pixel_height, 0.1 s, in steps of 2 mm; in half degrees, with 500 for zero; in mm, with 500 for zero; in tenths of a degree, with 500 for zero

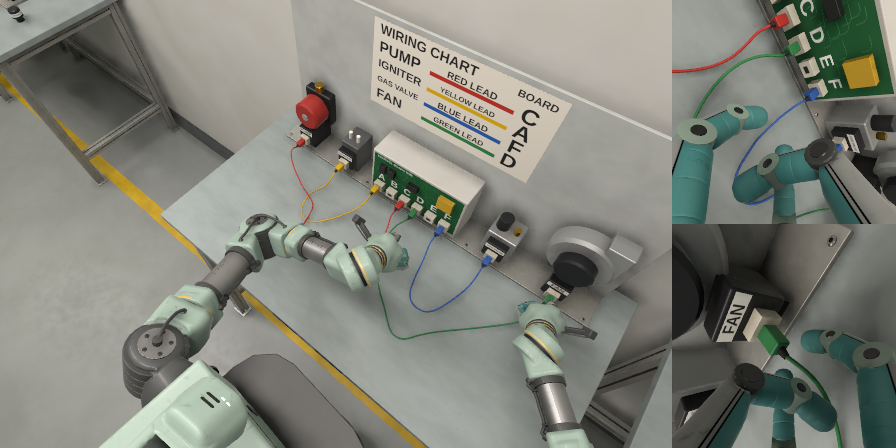R 478 977 353, 47 65 60, -43 76 -49, 36, tips 0 28 100, 22 12 146, -22 12 146. L 122 888 488, 43 67 61, 38 -74 55, 36, tips 0 -28 102, 21 -12 147, -22 -12 146. Base. Camera 1896, -3 85 52, 100 3 0

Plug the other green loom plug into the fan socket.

R538318473500499500499t500500501i500500500m500500500 L396242504500500500499t500500500i500500500m500500500 B500500500
